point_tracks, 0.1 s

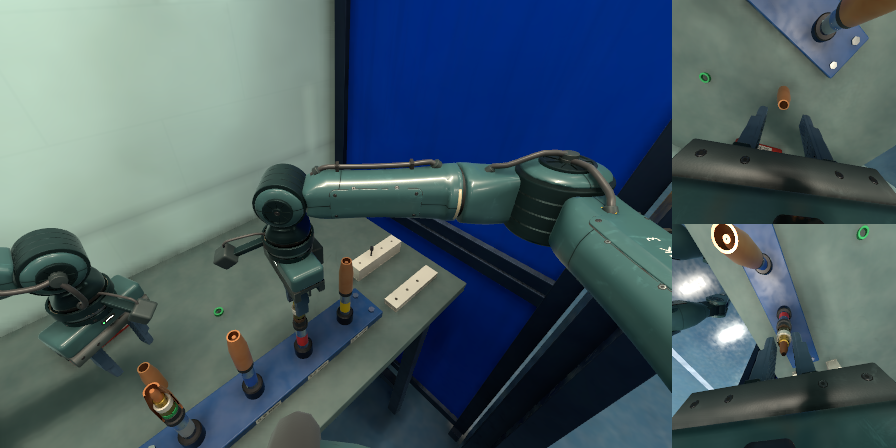R -64 127 499, 0 77 64, -53 -54 66, 23. L -328 203 482, 0 77 64, -40 58 -71, 46. Base. Camera 596, 0 -77 -64
0: (289.0, 247.3, 0.423)
1: (302.2, 309.4, 0.485)
2: (290.5, 291.0, 0.513)
10: (90.0, 305.9, 0.405)
11: (109.6, 370.1, 0.459)
12: (146.1, 333.5, 0.505)
base: (0.000, 0.000, 0.000)

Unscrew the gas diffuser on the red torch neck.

0: (289.0, 247.4, 0.423)
1: (299.9, 305.8, 0.490)
2: (292.6, 294.4, 0.508)
10: (90.0, 306.0, 0.405)
11: (109.6, 370.3, 0.458)
12: (146.1, 333.7, 0.505)
